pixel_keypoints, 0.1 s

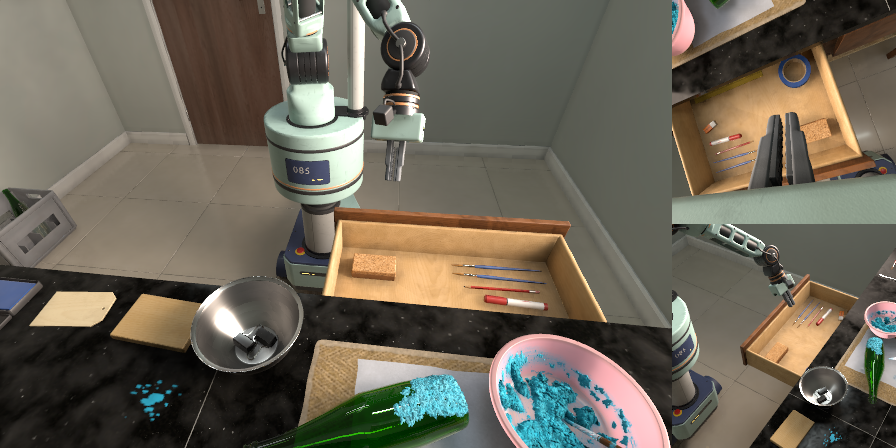R 102 -67 635, -8 98 18, -95 -13 29, 4. Camera 683, -3 -76 -65

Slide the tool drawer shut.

R562342500559444501549443499
